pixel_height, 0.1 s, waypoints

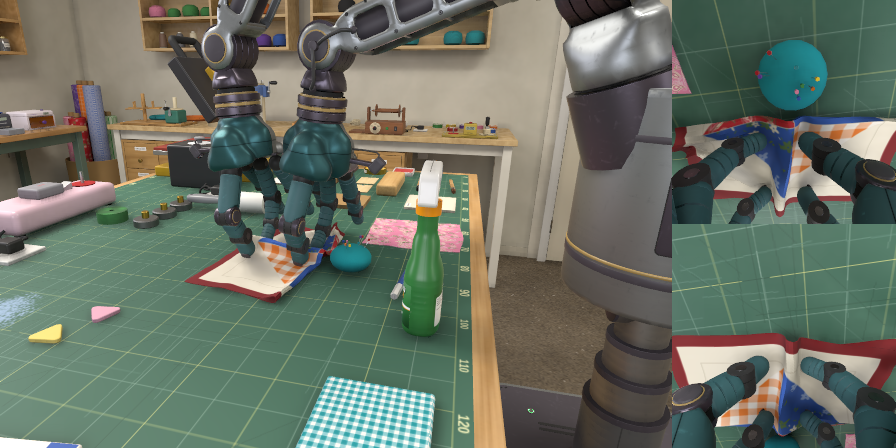R -155 307 842, 9 99 -5, 38 1 92, 42, tips 0 -35 232, 37 164 206, 0 35 234, -37 164 207. L -49 307 801, -10 99 3, -38 -1 -92, 42, tips 0 35 232, 37 -164 207, 0 -36 234, -37 -164 207. Camera 336, 0 31 95, 100 0 0

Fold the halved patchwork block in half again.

R256238026500500500495t500504500i500500501m500497501r500500500 L309245028499501500496t500497500i500499500m500501500r500500500
